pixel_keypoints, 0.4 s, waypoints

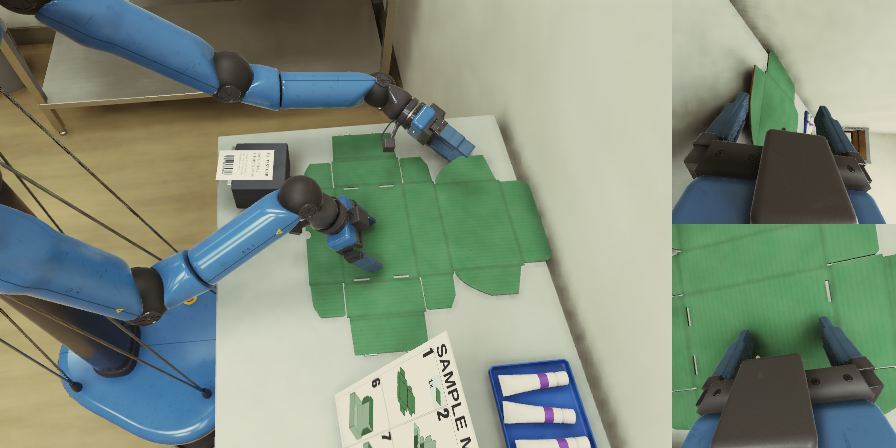R 69 39 1059, 58 38 73, 9 85 -51, 94. L 266 -150 1127, 78 62 -4, -1 -5 -100, 94. Base. Camera 1827, 0 -52 -86

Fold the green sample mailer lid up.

R499497508528493510537570507 L578354491629399491616413492
